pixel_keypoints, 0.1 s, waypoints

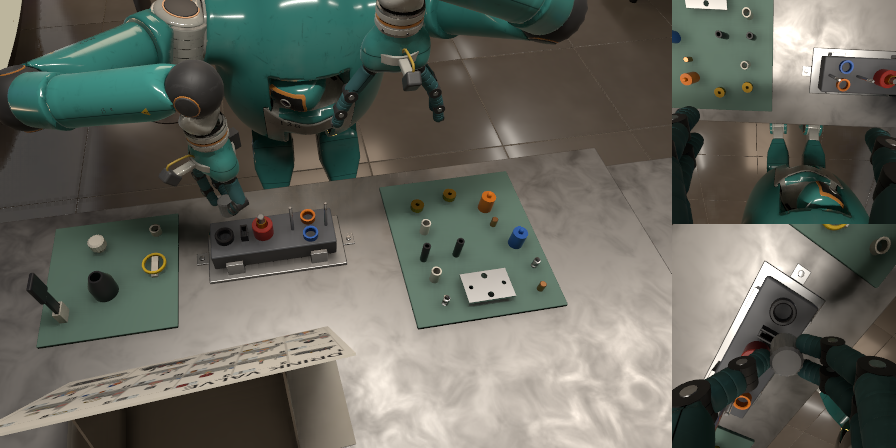R -180 -38 851, -1 57 82, -70 -59 40, 18, tips 0 -18 145, 12 17 147, -12 17 147. L 76 -162 760, -1 57 82, -99 12 -9, 126, tips 0 75 145, 12 -74 147, -12 -74 147. Base. Camera 821, 1 -57 -82

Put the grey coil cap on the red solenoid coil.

R402394500418474504408462496t500508497i500493498m500495498 L559229500 B500500500
